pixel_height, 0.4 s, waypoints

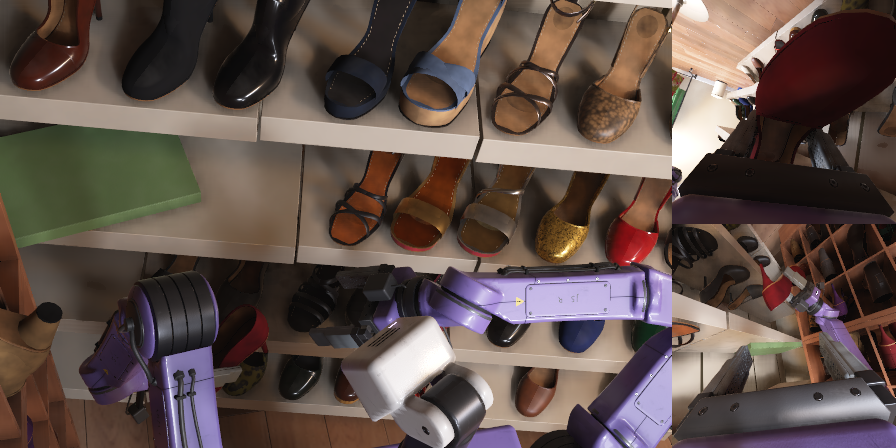R 110 1095 656, -74 61 26, -36 -4 -93, 94. L -53 1340 697, 72 53 44, -57 9 82, 66. Camera 1479, 8 80 59, 99 -10 0

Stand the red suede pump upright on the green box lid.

R334305376503493502500 L243341195506550489490
